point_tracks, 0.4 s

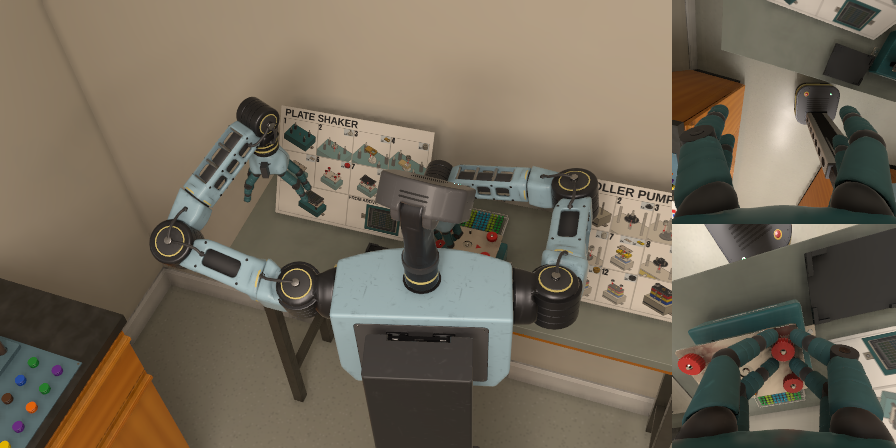R 254 45 1976, 12 65 75, -81 -37 46, 11, tips 19 -13 131, 19 14 131, -19 14 131, -19 -13 131. L -132 -73 1819, 12 66 74, 98 1 -17, 112, tips 19 66 131, 19 -66 131, -19 -66 131, -19 66 131. Base. Camera 1638, -12 -65 -75
0: (437.9, 208.6, 1.886)
1: (444.7, 244.0, 1.969)
2: (433.7, 239.1, 1.983)
3: (0.019, -0.013, 0.131)
4: (0.019, 0.014, 0.131)
5: (-0.019, 0.014, 0.131)
6: (-0.019, -0.013, 0.131)
10: (266.1, 151.7, 1.730)
11: (304.9, 190.4, 1.808)
12: (247.8, 190.3, 1.831)
13: (0.019, 0.066, 0.131)
14: (0.019, -0.066, 0.131)
15: (-0.019, -0.066, 0.131)
16: (-0.019, 0.066, 0.131)
base: (0.000, 0.000, 0.000)

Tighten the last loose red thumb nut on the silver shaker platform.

0: (437.9, 208.7, 1.885)
1: (442.8, 243.2, 1.970)
2: (435.6, 240.1, 1.979)
3: (0.019, -0.007, 0.131)
4: (0.019, 0.009, 0.131)
5: (-0.019, 0.009, 0.131)
6: (-0.019, -0.008, 0.131)
10: (266.2, 151.7, 1.730)
11: (304.9, 190.4, 1.808)
12: (247.8, 190.3, 1.831)
